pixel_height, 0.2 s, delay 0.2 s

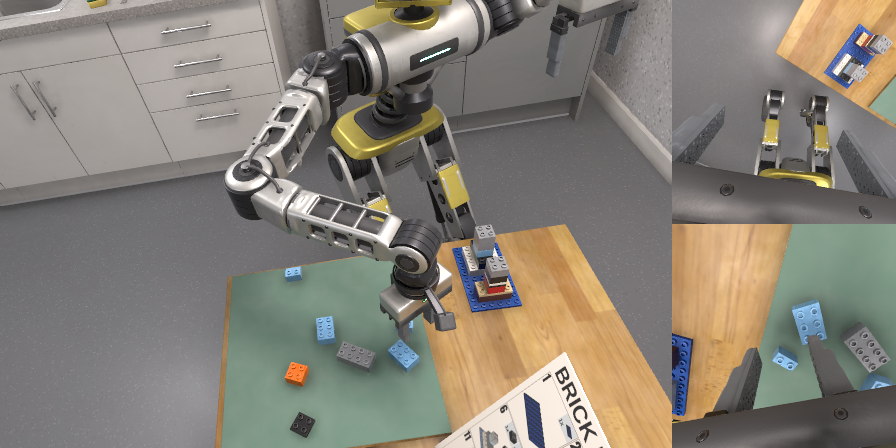R 47 732 443, 0 100 0, -82 0 -58, 46. L 354 437 744, 0 100 0, -92 0 -40, 110. Base. Camera 823, -9 72 69, 99 13 0

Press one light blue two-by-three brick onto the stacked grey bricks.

R402342067499491501500 L583056386 B500500500
